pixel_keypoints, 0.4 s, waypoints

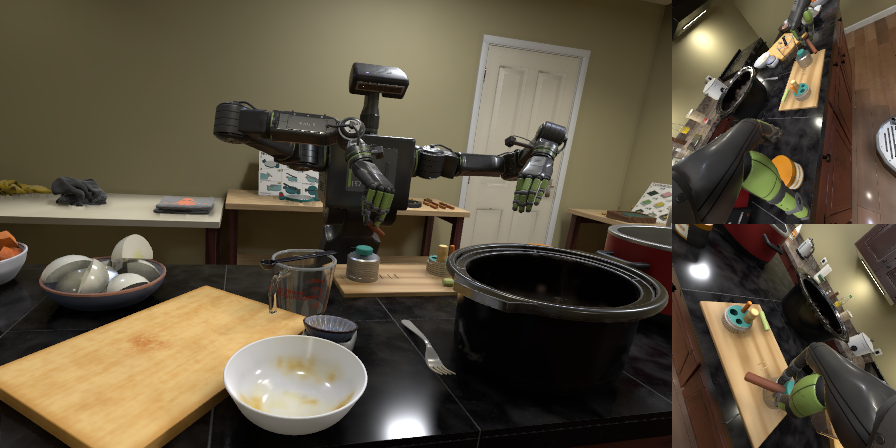R 86 -7 963, -18 98 11, 71 21 -67, 3, tips 15 32 125, 16 57 126, 7 44 66, -10 42 59, -21 41 53. L 517 -53 1127, -8 97 22, 61 -13 78, 96, tips 15 12 123, 21 -106 124, 4 -106 125, -13 -107 122, -28 -104 102. Base. Camera 325, 8 -97 -22

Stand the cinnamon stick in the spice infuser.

R568418548552486500559487509t501506499i501494498m500500500r500500499l500500500 L693405500690467500679473500 B500500500
